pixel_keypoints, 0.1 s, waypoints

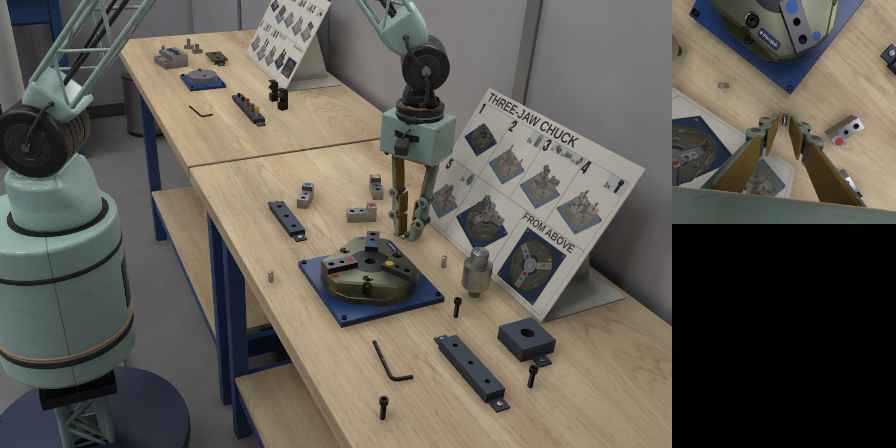R 148 5 1394, -3 87 50, -80 -32 50, 27. Base. Camera 717, 3 -87 -50

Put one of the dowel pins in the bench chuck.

R577408492581492493563483491 B500500500
